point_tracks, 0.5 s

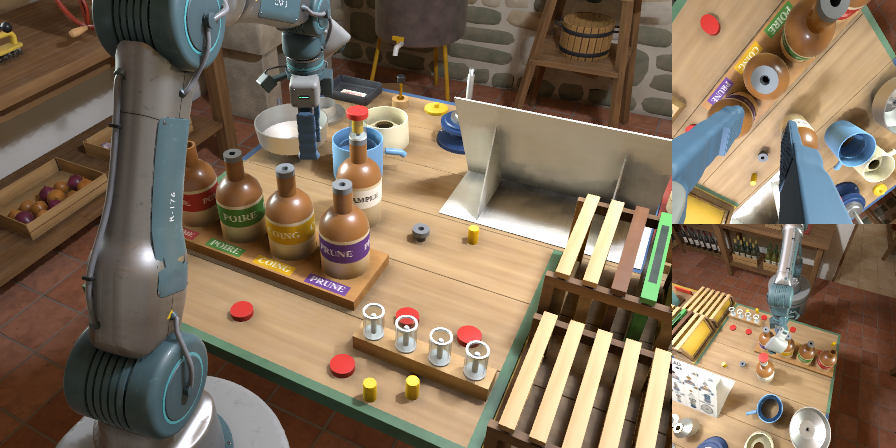R -46 -162 1149, 4 72 69, 4 -69 72, 48. Base. Camera 829, -4 -79 -61
0: (305.9, 79.8, 1.065)
1: (309.1, 147.3, 1.124)
2: (311.7, 125.8, 1.173)
base: (0.000, 0.000, 0.000)

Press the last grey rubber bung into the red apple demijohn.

0: (376.5, 86.4, 1.079)
1: (376.5, 152.8, 1.137)
2: (376.4, 131.4, 1.186)
